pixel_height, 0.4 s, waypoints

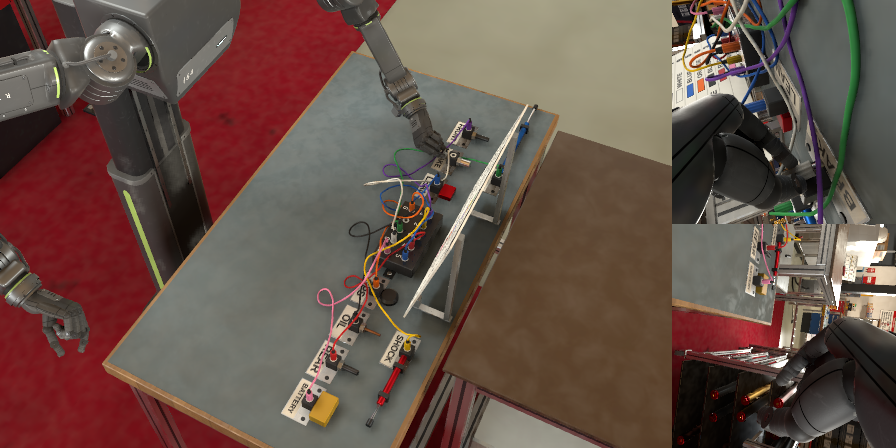R -505 1142 645, 14 71 -69, 98 0 19, 12, tips 13 22 105, 13 57 105, 6 36 62, -8 34 56, -18 33 50. L 229 1347 1308, 79 56 -25, 31 0 95, 1, tips 12 -29 105, 14 -48 106, 6 -37 59, -8 -34 52, -18 -34 47. Base. Camera 1381, -2 78 63, 100 3 0

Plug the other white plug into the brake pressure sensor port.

R069347238500500500501i500500500m500500500r500500499l500500500 L443152032500500500499t500495499i501505499m500500501r500500501l500500501 B500500500
